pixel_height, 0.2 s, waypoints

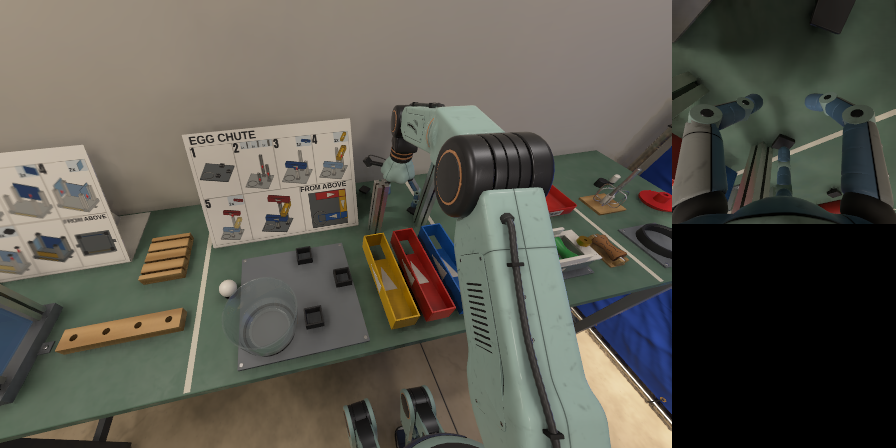R 176 537 593, 0 100 0, 77 0 64, 77, tips 0 -36 146, 31 18 147, -59 34 147. Base. Head -12 48. Camera 574, 0 74 67, 100 0 0

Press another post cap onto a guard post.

R391197036500500500505t500499500i500499500m493504500 B500500500 E501500
